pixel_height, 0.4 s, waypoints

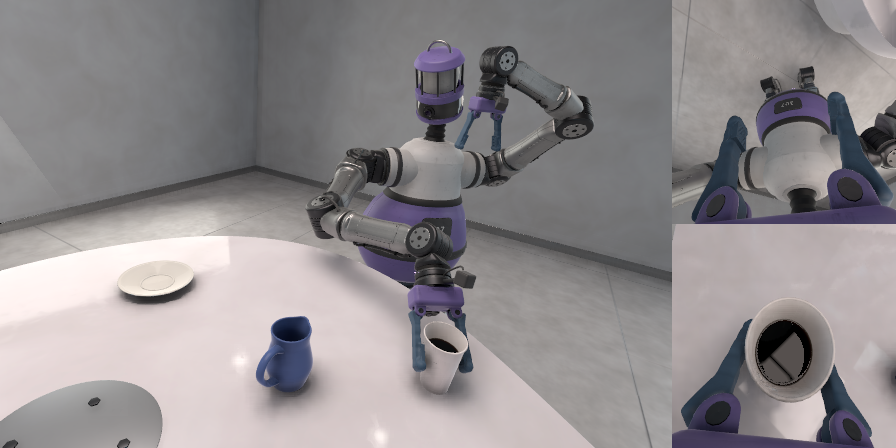R 214 417 481, 5 64 -76, -100 0 -7, 61. L 399 146 1017, 0 100 0, -96 0 -26, 100. Camera 469, 4 37 93, 100 -10 0

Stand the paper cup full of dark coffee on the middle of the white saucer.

R439337096500500500499 L477145322
